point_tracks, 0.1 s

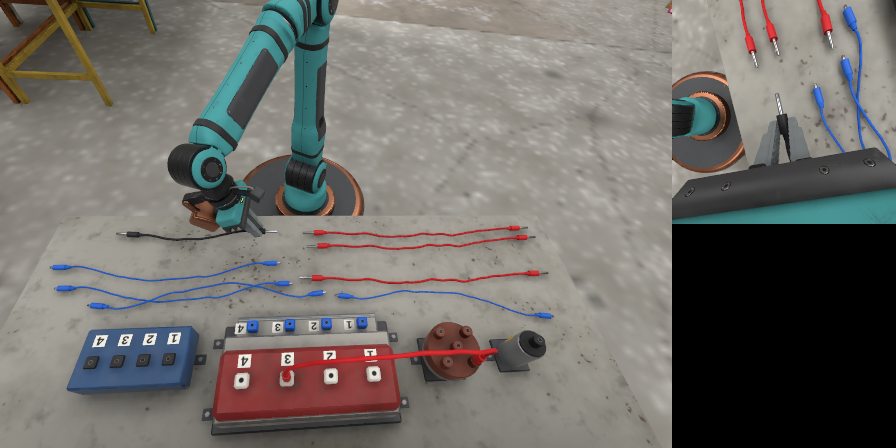R -197 12 786, 32 55 77, 1 81 -59, 14. Base. Camera 720, 8 -59 -81
0: (227.8, 198.5, 0.694)
1: (256.8, 222.5, 0.796)
2: (255.0, 233.6, 0.776)
base: (0.000, 0.000, 0.000)

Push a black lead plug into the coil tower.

0: (260.3, 194.0, 0.658)
1: (280.4, 221.6, 0.761)
2: (280.7, 228.4, 0.750)
